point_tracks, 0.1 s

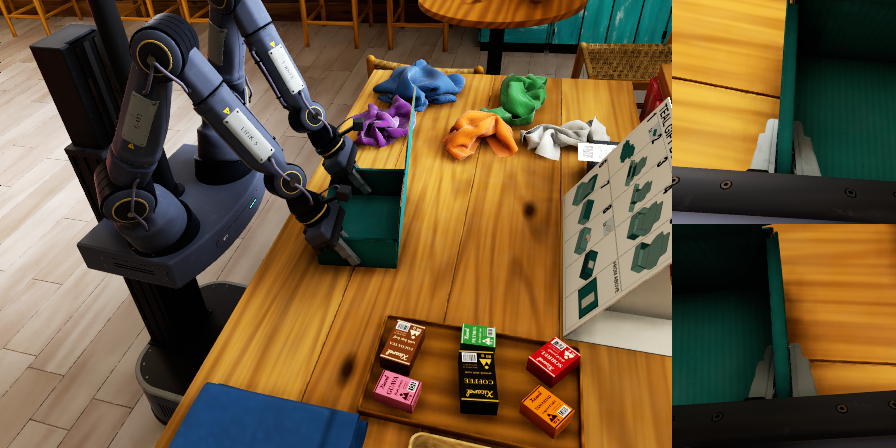R 38 67 1159, 61 68 42, -18 63 -76, 10. L 72 -90 1349, 62 67 41, -19 63 -75, 11. Base. Camera 808, -9 -77 -63
0: (317.3, 215.9, 1.110)
1: (354.3, 250.5, 1.171)
2: (352.0, 260.3, 1.148)
10: (334.2, 149.7, 1.300)
11: (363.9, 189.5, 1.337)
12: (365.8, 181.9, 1.361)
base: (0.000, 0.000, 0.000)

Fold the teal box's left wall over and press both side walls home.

0: (318.9, 217.1, 1.111)
1: (355.9, 251.7, 1.171)
2: (353.8, 261.0, 1.149)
10: (335.5, 150.2, 1.300)
11: (365.3, 189.5, 1.339)
12: (367.0, 182.6, 1.360)
base: (0.000, 0.000, -0.001)
